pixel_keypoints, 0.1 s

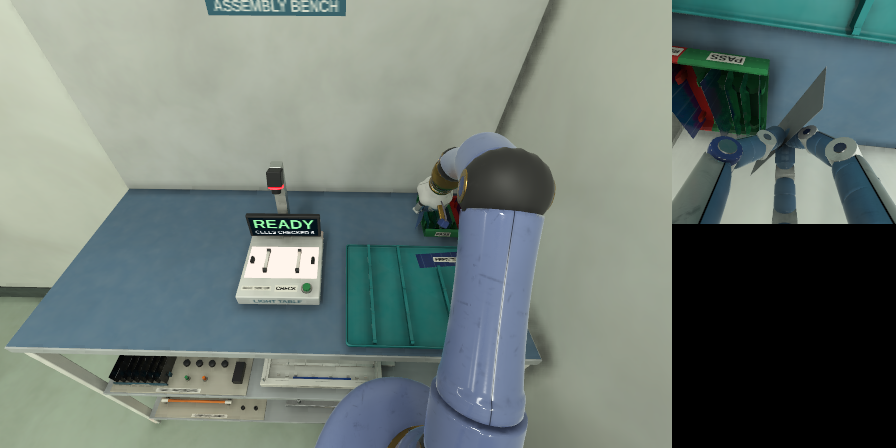R 260 -51 892, 1 31 95, -91 -39 13, 0, tips 0 -7 147, 6 5 146, -7 5 146. Base. Head 0 46. Camera 737, 0 -70 -72

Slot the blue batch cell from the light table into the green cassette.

R619438529608465526600463524t500506497i495495497m506496497 B500500500
